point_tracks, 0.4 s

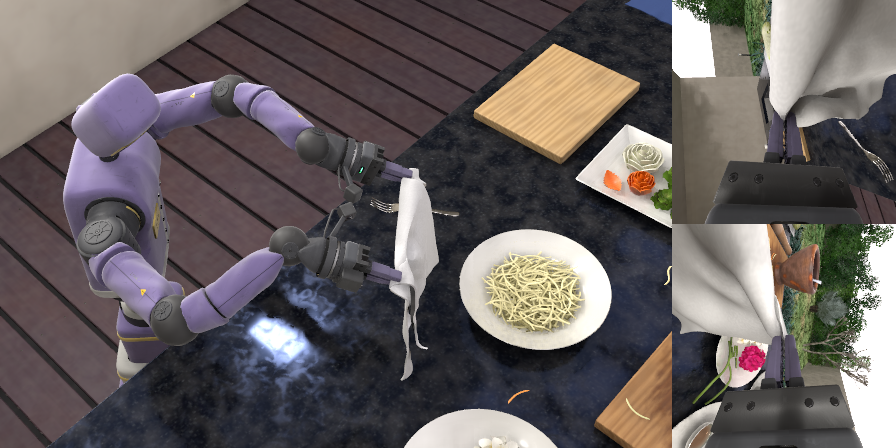R 93 87 1419, 94 29 17, 32 -58 -75, 2. L 126 -89 1598, 94 29 17, -32 59 74, 2. Camera 1440, -6 -65 -75
0: (322.5, 255.4, 1.398)
1: (389.3, 280.1, 1.427)
2: (394.3, 272.7, 1.410)
10: (342.2, 154.9, 1.578)
11: (401.3, 178.4, 1.606)
12: (405.7, 170.9, 1.590)

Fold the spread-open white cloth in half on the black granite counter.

0: (324.7, 255.9, 1.399)
1: (391.5, 279.9, 1.430)
2: (397.1, 271.4, 1.410)
10: (342.1, 155.4, 1.580)
11: (401.5, 178.0, 1.608)
12: (405.5, 171.0, 1.593)
